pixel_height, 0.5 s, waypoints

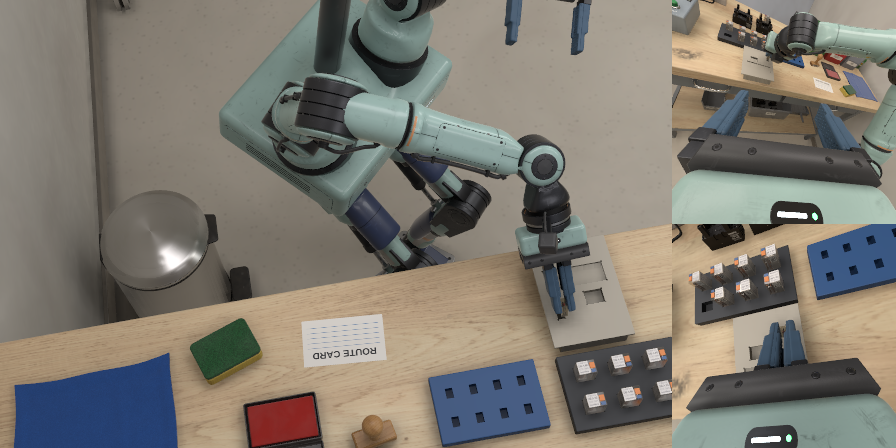R 234 1411 601, 18 72 -67, -98 10 -16, 8. L 226 1260 969, -14 38 -91, -97 -25 4, 94. Camera 1472, -7 88 47, 100 7 0

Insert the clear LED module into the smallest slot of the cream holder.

R559303054500499500492
